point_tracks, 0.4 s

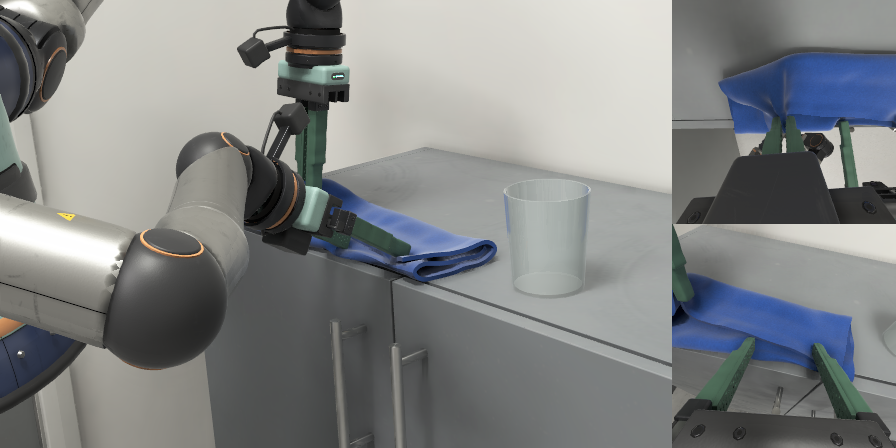R 34 21 1105, 63 30 72, 72 12 -68, 73. L -31 -46 1210, -4 97 25, 67 21 -71, 4. Camera 1165, -7 -95 -29
0: (292.5, 206.8, 1.018)
1: (335.6, 236.9, 1.136)
2: (401.4, 248.8, 1.073)
10: (312.1, 77.8, 1.180)
11: (315.3, 184.5, 1.201)
12: (301.5, 180.5, 1.219)

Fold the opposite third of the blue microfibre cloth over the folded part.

0: (292.6, 208.2, 1.018)
1: (337.2, 238.2, 1.136)
2: (402.3, 250.6, 1.071)
10: (297.4, 97.3, 1.186)
11: (312.8, 202.8, 1.198)
12: (301.3, 202.0, 1.213)
